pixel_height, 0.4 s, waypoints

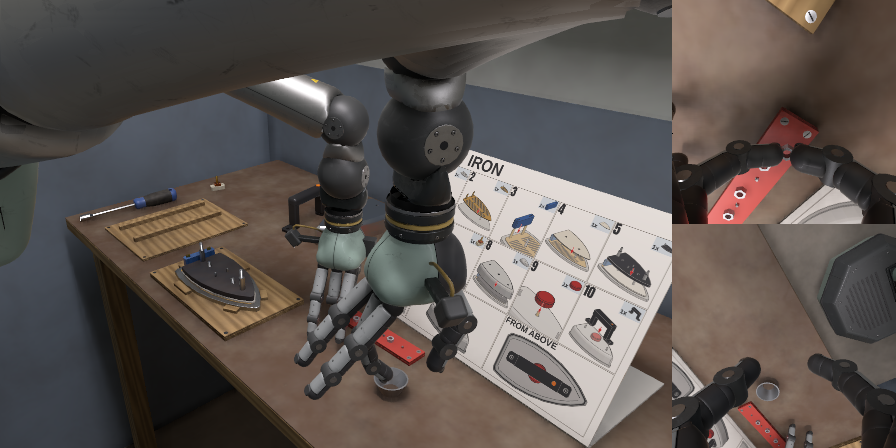R 71 362 444, 0 100 0, -97 0 -26, 36, tips 0 -28 145, 23 102 130, 0 26 146, -23 102 129. L 9 526 795, 0 100 0, 34 0 94, 4, tips 0 14 129, 23 -85 142, 0 -8 130, -23 -84 142. Base. Camera 550, 0 43 90, 100 1 0

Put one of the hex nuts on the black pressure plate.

R410361188500499500501t500499500i500501500m500500500r500501499 L342291048500500500496t500497498i500503501m500505498r500500500 B500500500
